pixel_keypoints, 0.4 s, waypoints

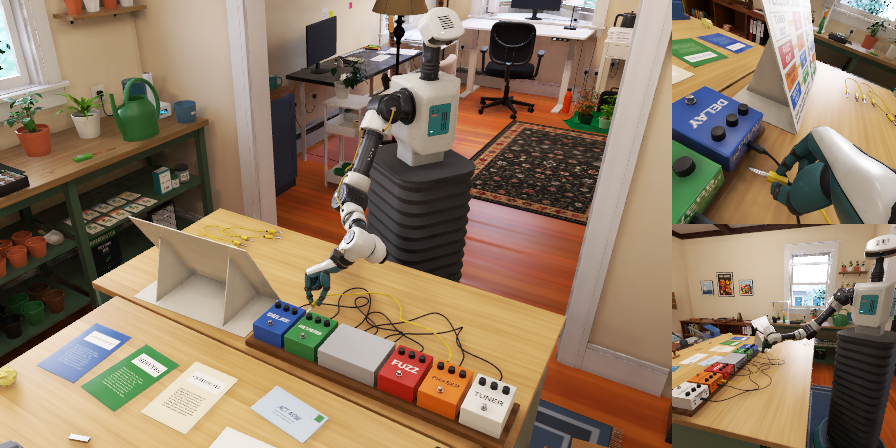R -62 223 1673, -13 98 17, -89 -19 42, 2, tips 15 34 124, 16 57 126, 7 45 64, -10 43 57, -22 42 52. Base. Camera 1051, 0 -88 -48

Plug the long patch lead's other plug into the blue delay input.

R481559495477620496474617494t501509497i501492497m500500499r500500499l500500500 B500500500
